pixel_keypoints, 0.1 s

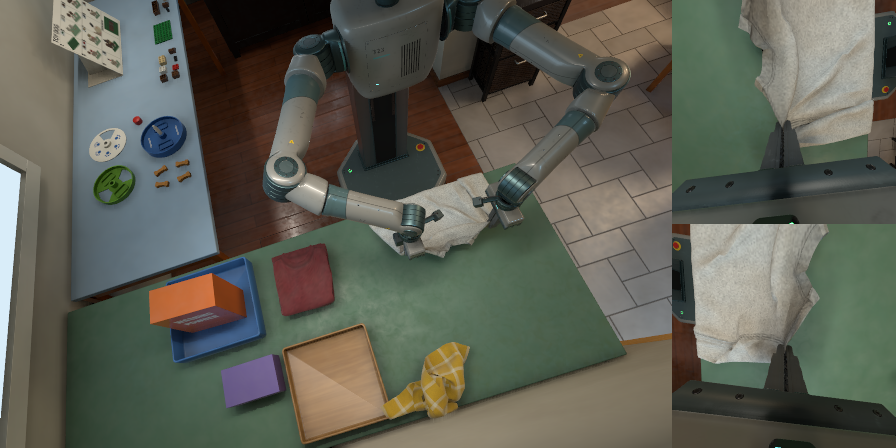R 232 85 1187, 16 37 92, 27 88 -40, 3. L 496 -3 1175, 15 37 92, -27 -88 40, 3. Base. Camera 1244, -16 -37 -91

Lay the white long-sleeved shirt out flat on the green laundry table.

R576537494574552493575558496 L669491496658511494660516497 B500500500
